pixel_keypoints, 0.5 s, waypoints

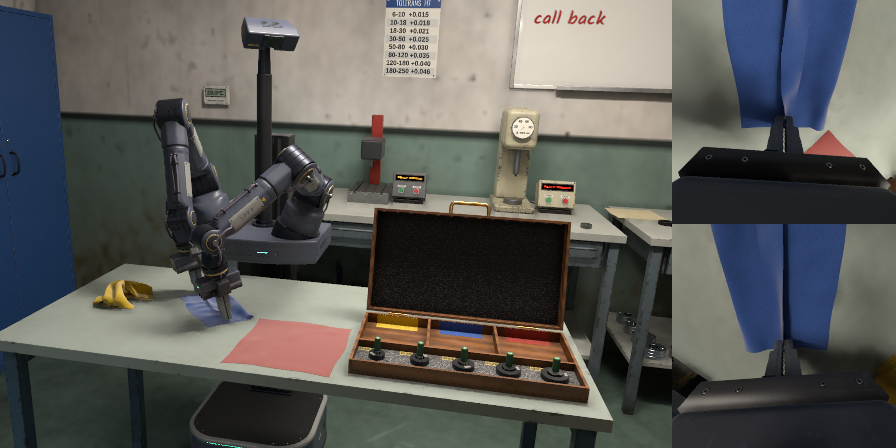R -420 194 1704, 14 93 35, -83 30 -46, 2. L -298 246 1516, 14 93 34, 84 -30 46, 2. Base. Camera 636, 3 -97 -24

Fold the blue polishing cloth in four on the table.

R354540500369590502355597497 L381574500397629503383638496 B500500500
